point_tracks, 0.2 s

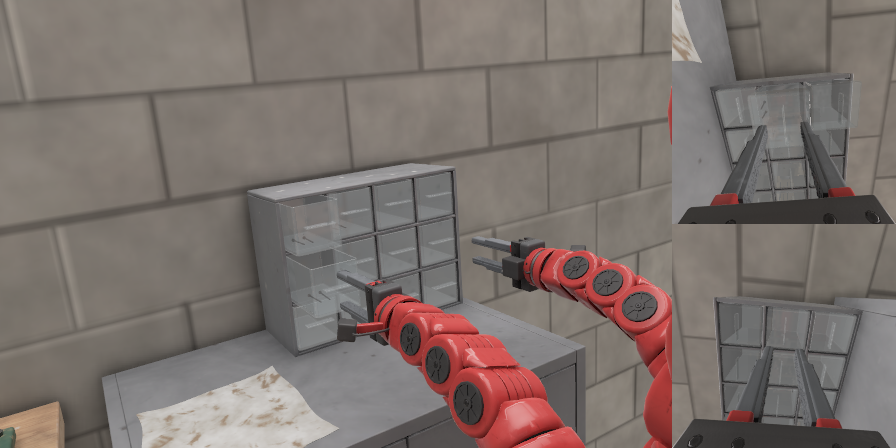R 269 50 983, -45 -14 88, 10 97 21, 27. L 17 108 850, -45 -14 88, -11 -97 -21, 42. Camera 443, -10 -97 -21
0: (528.6, 263.4, 0.878)
1: (478.1, 237.7, 0.978)
2: (479.2, 261.8, 0.988)
10: (385.3, 311.6, 0.744)
11: (343.3, 271.9, 0.843)
12: (347.3, 308.0, 0.856)

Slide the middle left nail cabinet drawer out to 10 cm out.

0: (528.5, 263.4, 0.878)
1: (478.0, 237.6, 0.978)
2: (479.1, 261.8, 0.988)
10: (395.2, 315.6, 0.722)
11: (350.9, 273.9, 0.821)
12: (354.9, 311.8, 0.834)
